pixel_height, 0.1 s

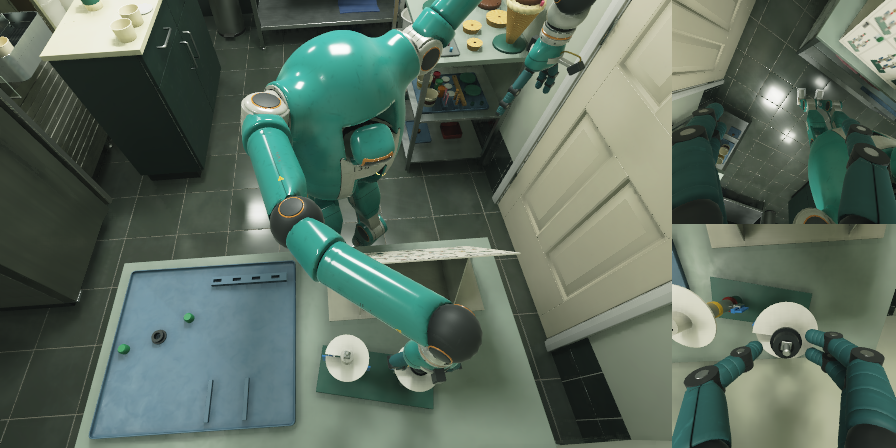R 135 696 109, 0 100 0, 100 0 7, 47, tips 0 -33 145, 12 31 146, -12 32 146. L 435 579 695, 0 100 0, -83 0 -55, 126, tips 0 75 145, 12 -74 147, -12 -74 147. Base. Camera 939, -3 86 51, 100 3 0

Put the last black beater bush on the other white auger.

R420362251500500500501t500500500i500501500m500500500 L522096360 B500500500
